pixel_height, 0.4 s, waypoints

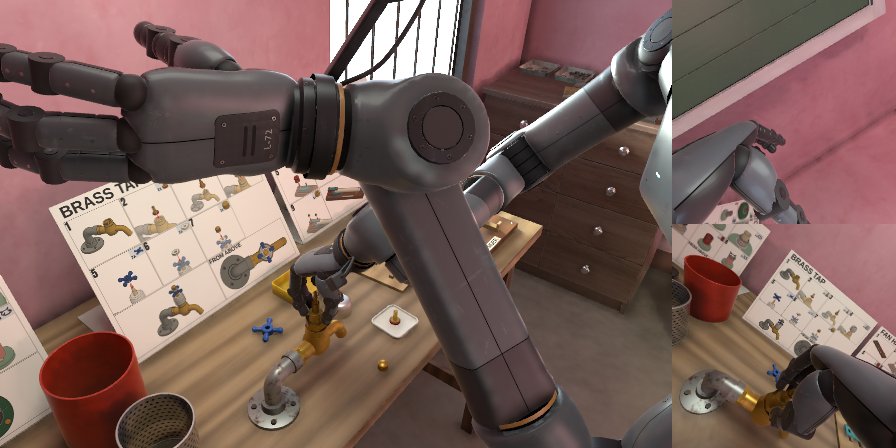R -29 583 635, 0 100 -2, -76 1 65, 23, tips 17 26 123, 25 65 124, 6 66 124, -13 40 66. L -157 96 331, -86 -17 49, 49 2 87, 96, tips 17 13 122, 29 -106 123, 6 -107 125, -18 -107 121. Base. Camera 721, 0 55 84, 100 0 0

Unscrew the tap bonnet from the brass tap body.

R315310137502529500495t499504501i500499500m500500500r500500499 L077055624500500500500
